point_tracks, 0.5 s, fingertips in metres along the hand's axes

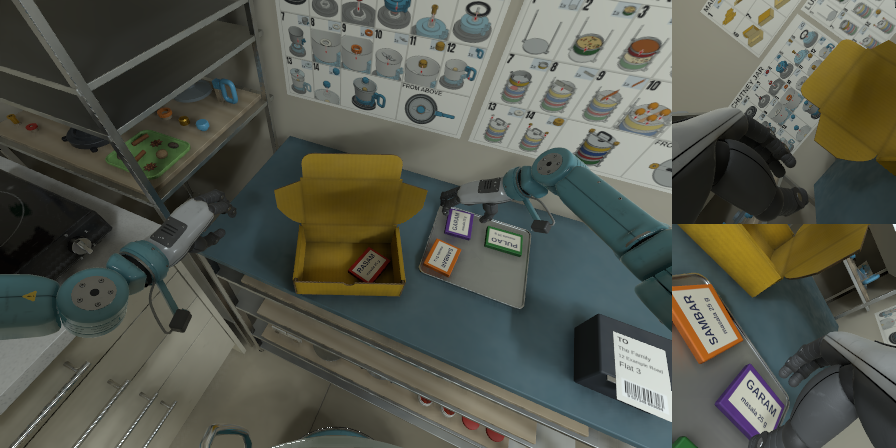R 301 -23 744, 9 42 90, -94 -27 22, 68, tips 15 5 124, 21 88 125, 4 88 125. L -198 -2 558, 18 -4 98, -40 91 11, 24, tips 15 -27 124, 21 -67 126, 4 -66 125. Base. Head 0 52. Camera 621, 0 -62 -79
0: (480.9, 186.3, 0.635)
1: (483.6, 218.2, 0.734)
2: (445.0, 208.2, 0.753)
3 thumb: (0.015, 0.005, 0.124)
4 index: (0.021, 0.088, 0.125)
5 middle: (0.004, 0.088, 0.125)
10: (176.4, 224.9, 0.440)
11: (217.7, 233.2, 0.560)
12: (226.7, 210.3, 0.556)
13 thumb: (0.015, -0.027, 0.124)
14 index: (0.021, -0.067, 0.126)
15 middle: (0.004, -0.066, 0.125)
base: (0.000, 0.000, 0.000)
head: (0.000, 0.908)

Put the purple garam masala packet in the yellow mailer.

0: (473.4, 197.3, 0.661)
1: (477.1, 226.8, 0.760)
2: (439.9, 216.6, 0.779)
10: (176.3, 224.9, 0.440)
11: (217.7, 233.1, 0.560)
12: (226.7, 210.3, 0.555)
15 middle: (0.004, -0.067, 0.125)
head: (0.002, 0.908)
